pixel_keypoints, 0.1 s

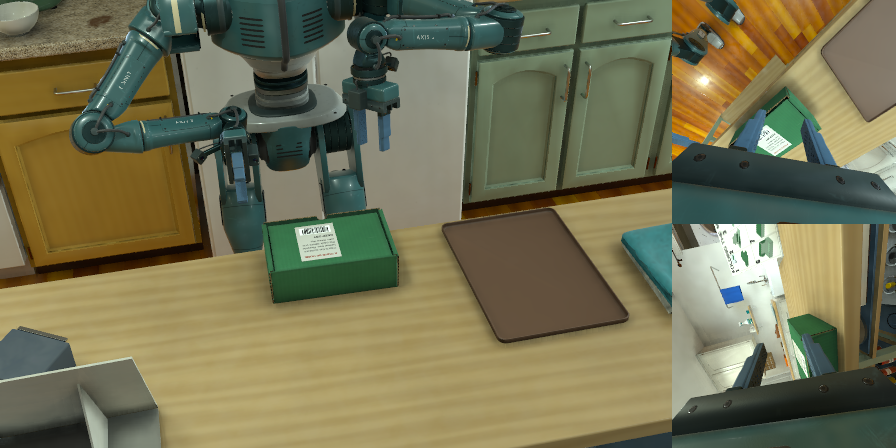R -193 -74 1741, 16 71 -69, 1 70 72, 50. L 73 -163 1682, 7 90 44, 69 27 -67, 50. Base. Camera 1938, -4 -81 -59

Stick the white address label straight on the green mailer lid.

done
